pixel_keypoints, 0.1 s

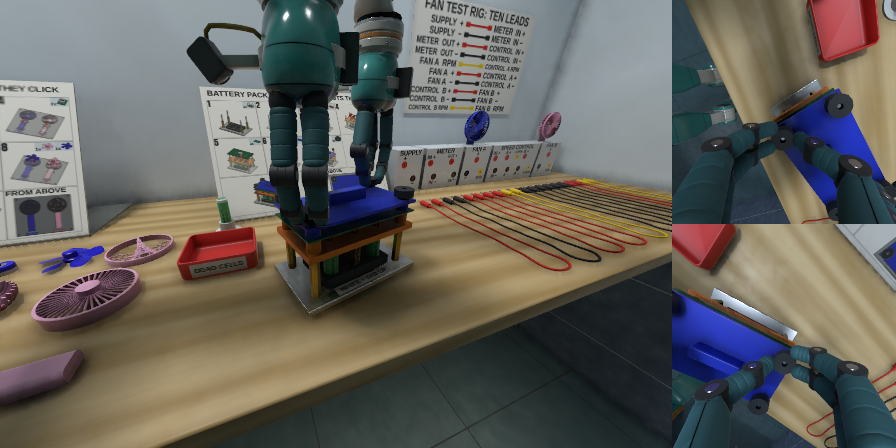R 50 -74 340, 0 91 42, 42 -38 83, 16, tips 0 -18 145, 12 15 145, -12 15 145. L -25 -19 221, 0 91 42, 4 -42 90, 16, tips 0 18 145, 12 -15 146, -12 -16 146. Head -6 25. Camera 200, 0 -91 -42

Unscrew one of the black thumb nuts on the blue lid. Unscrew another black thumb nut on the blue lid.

R539288507534427524531422493t500512496i500494498m500494498 L468249505471465467479475536t500489496i500505498m500507498
